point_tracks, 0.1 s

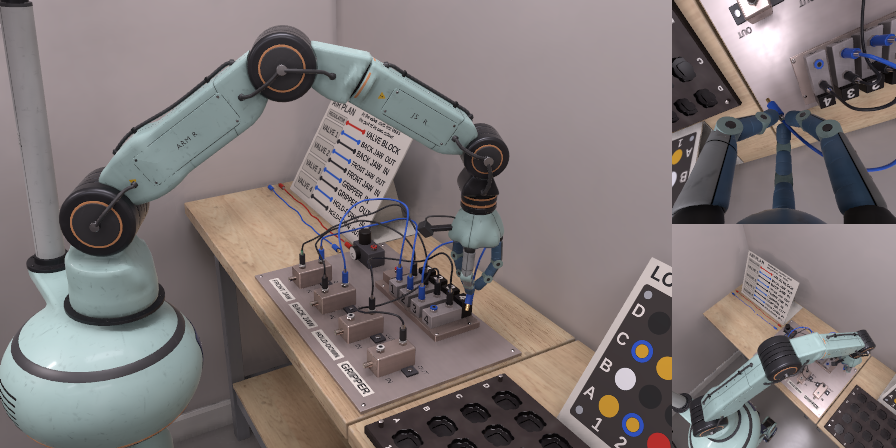R 244 104 1185, 3 89 46, 43 -43 80, 8, tips 0 -16 147, 9 5 148, -9 4 147. Camera 755, -2 -90 -44
0: (476.0, 221.8, 1.130)
1: (469.4, 285.1, 1.174)
2: (473.4, 277.4, 1.196)
3: (0.000, -0.016, 0.147)
4: (0.009, 0.005, 0.148)
5: (-0.009, 0.004, 0.147)

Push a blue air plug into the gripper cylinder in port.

0: (475.4, 209.6, 1.120)
1: (470.4, 273.6, 1.165)
2: (473.5, 266.5, 1.186)
3: (0.000, -0.015, 0.147)
4: (0.007, 0.004, 0.147)
5: (-0.007, 0.004, 0.146)
